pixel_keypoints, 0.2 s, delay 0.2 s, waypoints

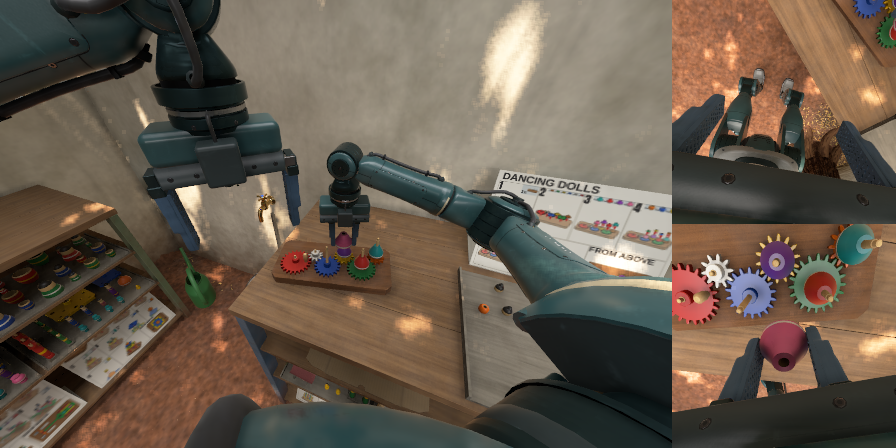R 19 41 570, 0 79 61, 100 -1 1, 42. L -112 2 278, 0 78 62, 92 -24 30, 110. Base. Camera 551, 0 -78 -62

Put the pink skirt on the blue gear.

R495456516485516517507516514 L377347500460482500351521500 B499500500
